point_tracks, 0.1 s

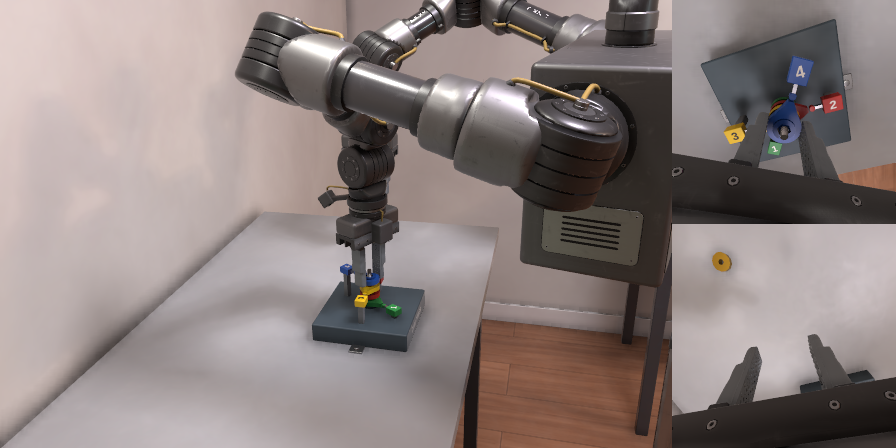R 76 -77 1414, 5 92 38, 93 9 -36, 52. L 60 92 1175, 5 93 38, 73 -29 62, 34. Camera 626, -5 -93 -38
0: (368.3, 132.7, 1.369)
1: (354.5, 185.8, 1.427)
2: (386.3, 188.3, 1.401)
10: (366.5, 211.8, 1.130)
11: (378.9, 269.2, 1.192)
12: (357.6, 279.4, 1.158)

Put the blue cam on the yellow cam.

0: (368.1, 132.7, 1.369)
1: (354.3, 185.9, 1.427)
2: (386.1, 188.3, 1.401)
10: (366.4, 212.4, 1.130)
11: (381.6, 268.4, 1.197)
12: (354.5, 281.4, 1.154)
